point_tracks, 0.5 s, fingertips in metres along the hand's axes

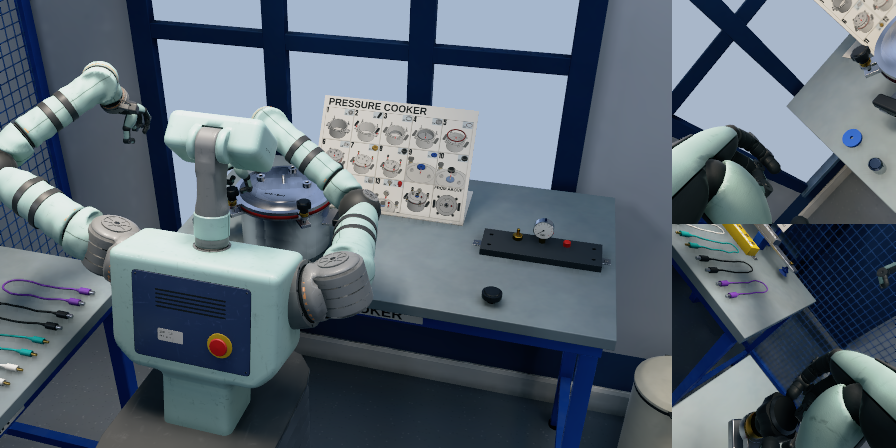R -245 -73 1832, 1 85 52, -99 -7 14, 24, tips 13 14 91, 13 65 92, 5 36 62. L -466 -201 1844, 1 85 52, -32 49 -81, 28, tips 13 -11 91, 13 -67 92, 6 -37 62. Base. Camera 1924, -1 -85 -52
0: (226.7, 145.9, 1.770)
1: (240.0, 192.7, 1.829)
2: (221.9, 191.5, 1.835)
3 thumb: (0.013, 0.014, 0.091)
4 index: (0.013, 0.065, 0.092)
5 middle: (0.005, 0.036, 0.062)
10: (130.9, 90.3, 1.782)
11: (132.8, 142.3, 1.824)
12: (143.4, 134.0, 1.863)
13 thumb: (0.013, -0.011, 0.091)
14 index: (0.013, -0.067, 0.092)
15 middle: (0.006, -0.037, 0.062)
base: (0.000, 0.000, 0.000)

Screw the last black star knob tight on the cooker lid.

0: (225.9, 146.0, 1.770)
1: (237.3, 190.1, 1.841)
2: (222.6, 194.4, 1.823)
3 thumb: (0.014, 0.017, 0.091)
4 index: (0.014, 0.060, 0.091)
10: (130.5, 90.5, 1.781)
11: (132.4, 142.4, 1.824)
12: (143.0, 134.2, 1.863)
13 thumb: (0.014, -0.011, 0.091)
